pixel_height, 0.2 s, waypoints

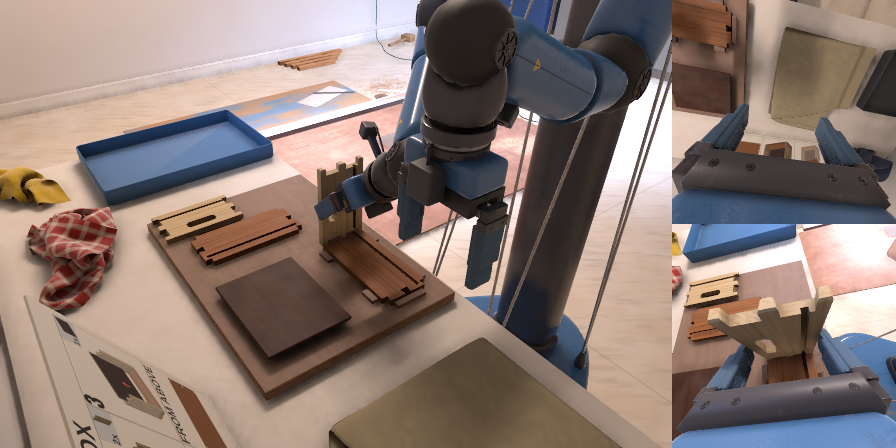R 12 507 813, -43 67 61, 82 1 57, 89. L 113 350 464, 0 100 0, 57 0 -82, 94. Base. Camera 617, 0 56 83, 100 1 0

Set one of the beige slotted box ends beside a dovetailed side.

R344204107499499500490 L441248267 B500500500
